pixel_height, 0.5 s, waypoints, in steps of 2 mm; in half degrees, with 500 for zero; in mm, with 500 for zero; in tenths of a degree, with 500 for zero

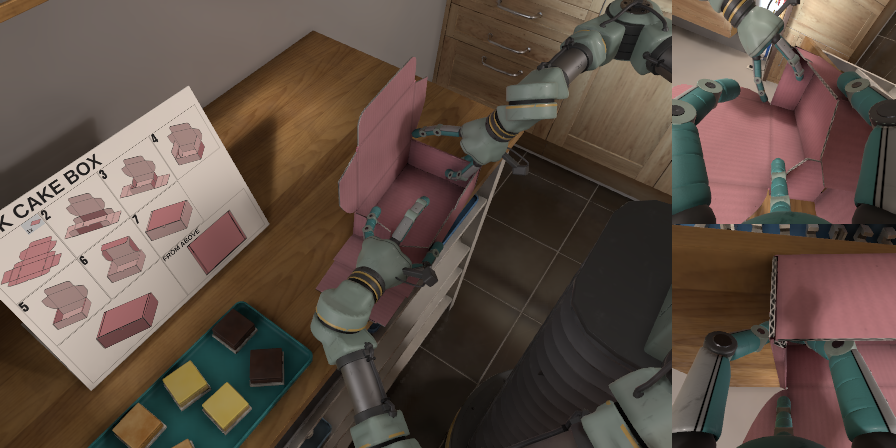R 243 782 771, -38 90 23, -84 -23 -49, 66, tips 0 -15 148, 9 5 147, -85 49 138. L 144 731 584, 56 6 83, 64 61 -47, 115, tips 0 63 150, 46 -27 146, -66 -47 146. Base. Camera 1686, 1 78 62, 100 -1 0

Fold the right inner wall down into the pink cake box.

R450166451499500500483t500507498i495494495m503498502 L413223475498500497502t500499500i500500500m492506499 B500500500
